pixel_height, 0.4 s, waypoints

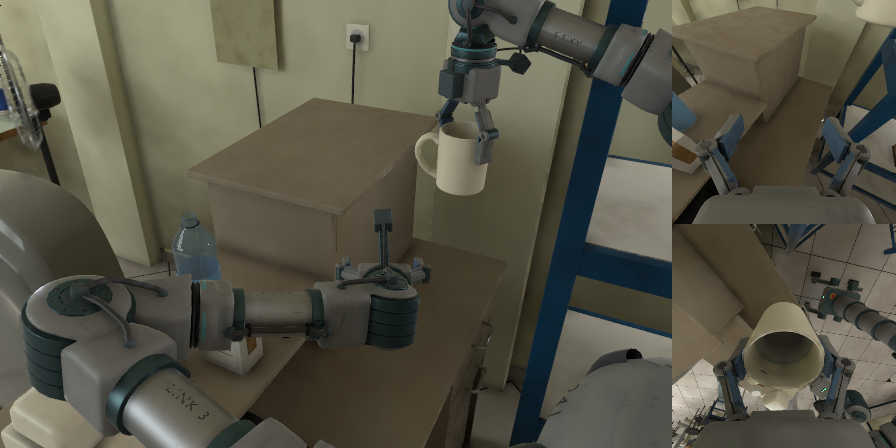R 193 342 792, 1 100 0, 50 0 -87, 78. L 64 488 689, 5 35 94, 100 0 -5, 96. Base. Camera 901, -1 51 86, 100 1 0

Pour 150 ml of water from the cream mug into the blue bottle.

R463143568500499499490 L381264414
